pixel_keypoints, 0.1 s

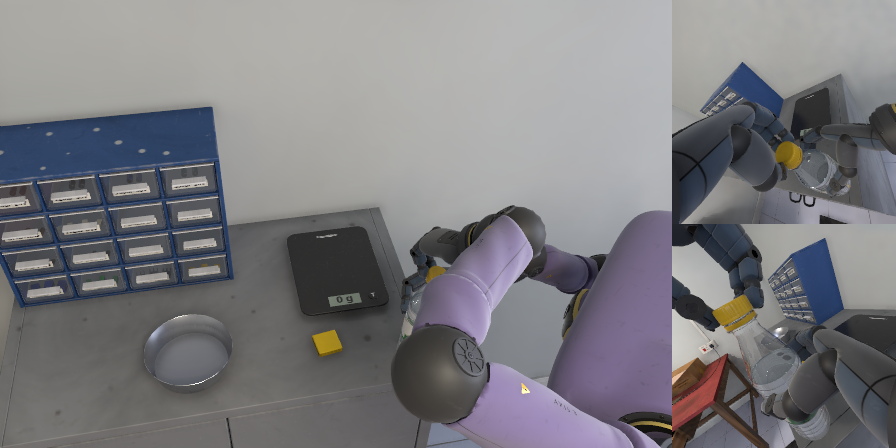R 146 148 1124, -52 80 -31, -84 -40 37, 51, tips 16 6 105, 26 73 106, 7 73 106. L 157 76 1055, -10 71 70, 72 54 -44, 17, tips 2 -26 102, 26 -58 107, 7 -58 107. Camera 997, 2 -73 -68

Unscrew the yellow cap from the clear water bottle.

R619542501600641503570619500t513554478i500466487m499481495 L619491501613586498591563501t502505500i500497499m500497499
